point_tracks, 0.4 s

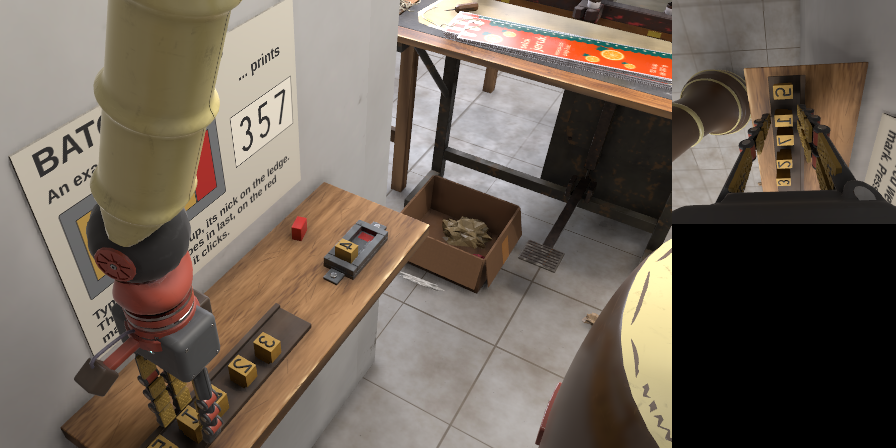R -163 213 708, 0 74 67, -84 -37 41, 44. Camera 1476, 0 -74 -67
0: (171.3, 347.6, 0.627)
1: (211.0, 427.1, 0.695)
2: (168.9, 399.2, 0.720)

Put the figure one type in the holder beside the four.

0: (170.0, 348.2, 0.628)
1: (209.8, 427.7, 0.695)
2: (167.8, 399.7, 0.721)
